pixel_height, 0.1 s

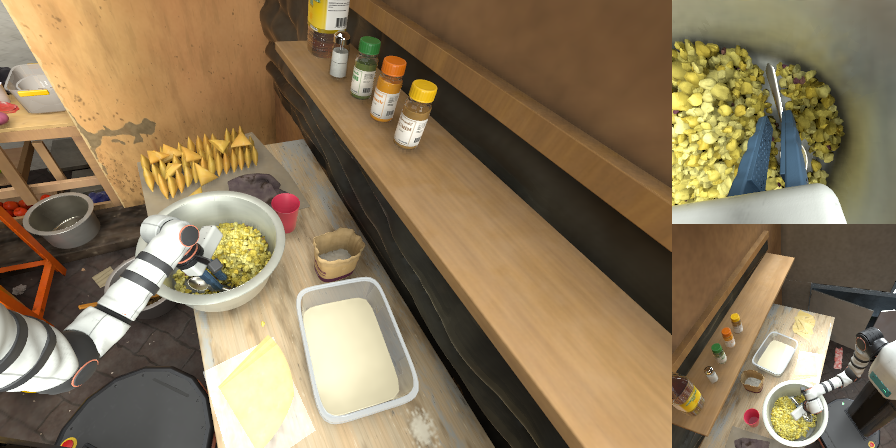R -220 731 391, 41 91 -7, -16 0 -99, 17. Camera 775, 9 76 65, 99 -12 0

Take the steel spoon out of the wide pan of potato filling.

R217286027501500501500
